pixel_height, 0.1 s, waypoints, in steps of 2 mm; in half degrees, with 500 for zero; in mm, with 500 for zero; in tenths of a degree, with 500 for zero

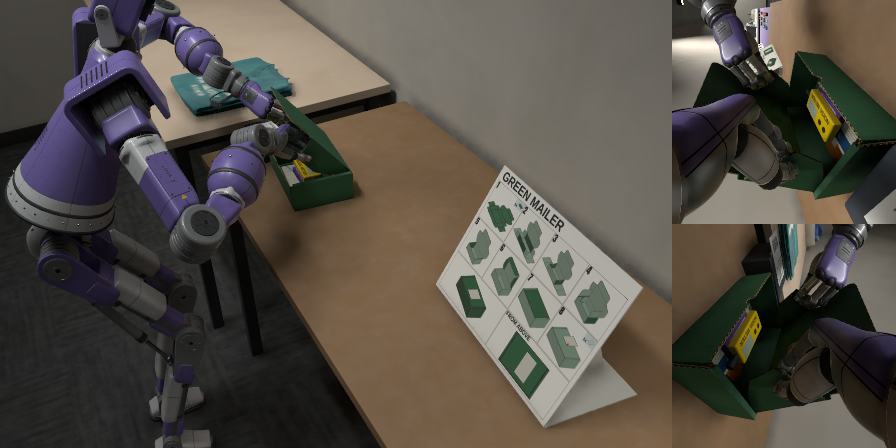R -132 898 1594, 73 64 23, -23 -8 97, 0, tips 15 39 123, 21 53 124, 4 52 125, -12 55 121. L -194 897 1787, 74 64 23, -35 8 93, 0, tips 16 -30 124, 21 -43 123, 4 -44 124, -13 -47 122. Base. Camera 1818, -4 57 82, 100 7 0

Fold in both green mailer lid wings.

R303163449506500479500t502510497i499494498m500499499r500500500 L283128449507499479500t501487496i499505498m500502499r500500500 B500500500
